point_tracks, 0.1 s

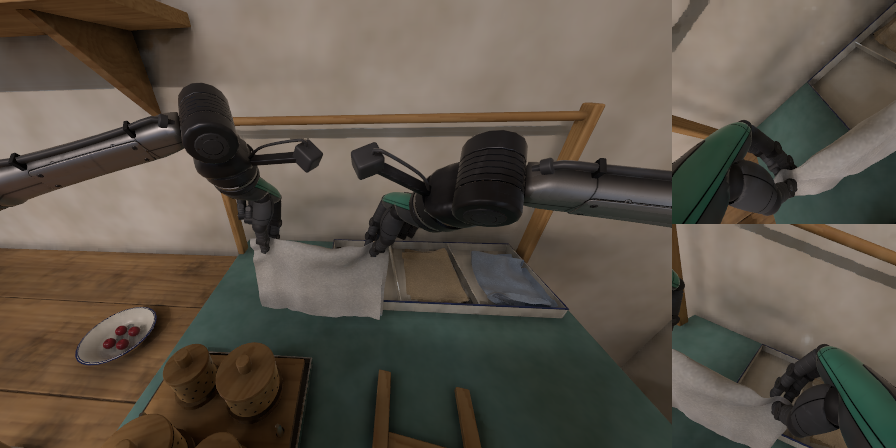R 65 38 402, -31 74 60, 8 -61 79, 0, tips 15 40 124, 24 54 125, 6 53 124, -10 43 56, -22 42 51. L -121 34 419, -7 91 41, -9 40 -91, 0, tips 15 -38 124, 24 -52 125, 6 -54 124, -10 -43 56, -22 -41 51. Base. Head 13 24. Camera 432, -3 -86 -51
0: (408.7, 186.6, 0.330)
1: (373.9, 250.1, 0.394)
2: (373.3, 241.9, 0.410)
3: (0.015, 0.040, 0.124)
4: (0.024, 0.054, 0.125)
5: (0.006, 0.053, 0.124)
6: (-0.010, 0.043, 0.056)
7: (-0.022, 0.042, 0.051)
10: (262.4, 174.4, 0.370)
11: (263.8, 245.2, 0.410)
12: (267.8, 239.8, 0.428)
13: (0.015, -0.038, 0.124)
14: (0.024, -0.052, 0.125)
15: (0.006, -0.054, 0.124)
16: (-0.010, -0.043, 0.056)
17: (-0.022, -0.041, 0.051)
base: (0.000, 0.000, 0.000)
head: (0.219, 0.419)

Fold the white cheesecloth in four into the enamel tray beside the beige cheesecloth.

0: (407.3, 189.2, 0.349)
1: (374.0, 249.4, 0.413)
2: (373.5, 241.7, 0.429)
3: (0.016, 0.050, 0.120)
4: (0.022, 0.047, 0.123)
5: (0.005, 0.049, 0.122)
7: (-0.021, 0.042, 0.051)
10: (268.0, 177.2, 0.389)
11: (268.7, 244.8, 0.428)
12: (272.3, 239.7, 0.447)
13: (0.016, -0.049, 0.120)
14: (0.022, -0.045, 0.123)
15: (0.006, -0.050, 0.122)
